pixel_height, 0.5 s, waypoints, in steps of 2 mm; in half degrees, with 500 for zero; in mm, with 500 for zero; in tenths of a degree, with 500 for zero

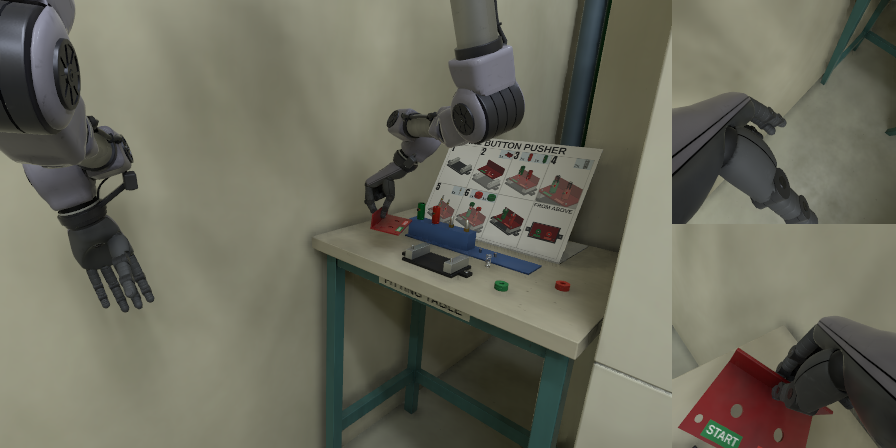R 117 302 1050, 3 100 -1, -91 4 41, 0, tips 14 39 124, 21 52 125, 5 52 124, -12 43 56, -28 39 51. L -318 318 612, 47 79 -39, 25 -54 -80, 96, tips 15 12 123, 26 -105 124, 5 -106 125, -16 -106 122, -40 -102 103. Base. Camera 1253, 0 30 95, 100 -1 0

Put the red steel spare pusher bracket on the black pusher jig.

R398214477498565498500t507539477i498477487m500483490r500500500l500500501 L136294467500500500500 B500500500
